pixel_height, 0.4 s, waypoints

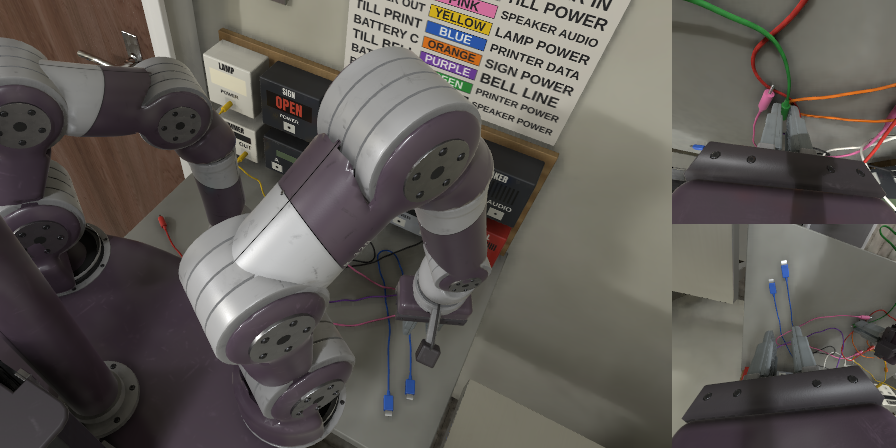R 169 689 366, 1 99 14, -100 0 6, 24. L -49 876 526, 38 93 -2, 8 -1 100, 11. Base. Camera 896, 5 78 63, 100 -6 0

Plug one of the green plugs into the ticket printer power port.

R417324207 L294273076499485501489 B500500500
